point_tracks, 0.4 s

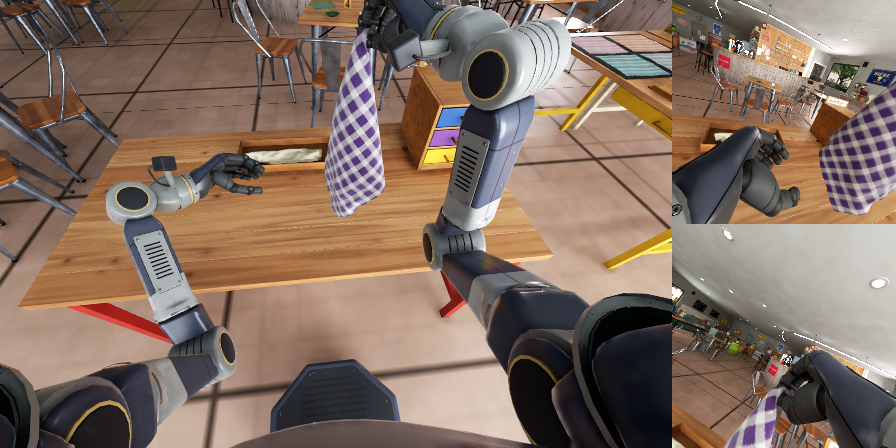R 48 -292 392, -45 -16 88, -17 -95 -26, 0, tips 16 47 121, 20 56 124, 4 54 124, -13 52 122, -28 54 109. L -183 -104 579, 84 17 52, 10 88 -46, 40, tips 15 -19 124, 21 -74 125, 4 -74 125, -13 -74 122, -27 -76 109. Base. Head -6 54. Camera 662, 0 -58 -81
0: (423.8, -15.0, 0.286)
1: (366.7, 44.0, 0.394)
2: (364.9, 29.4, 0.389)
3: (0.016, 0.047, 0.121)
4: (0.020, 0.056, 0.124)
5: (0.004, 0.054, 0.124)
6: (-0.013, 0.052, 0.122)
7: (-0.028, 0.054, 0.109)
10: (198.3, 162.7, 0.516)
11: (255.7, 188.9, 0.565)
12: (256.8, 168.0, 0.593)
13: (0.015, -0.019, 0.124)
14: (0.021, -0.074, 0.125)
15: (0.004, -0.074, 0.125)
16: (-0.013, -0.074, 0.122)
17: (-0.027, -0.076, 0.109)
base: (0.000, 0.000, 0.000)
head: (-0.098, 0.949)

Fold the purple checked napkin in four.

0: (427.5, -15.5, 0.287)
1: (367.3, 44.4, 0.394)
2: (365.0, 29.8, 0.388)
3: (0.018, 0.066, 0.111)
4: (0.020, 0.042, 0.118)
5: (0.005, 0.048, 0.122)
10: (198.3, 162.7, 0.516)
11: (255.7, 189.0, 0.565)
12: (256.8, 168.0, 0.593)
14: (0.021, -0.075, 0.125)
16: (-0.013, -0.075, 0.122)
17: (-0.027, -0.077, 0.109)
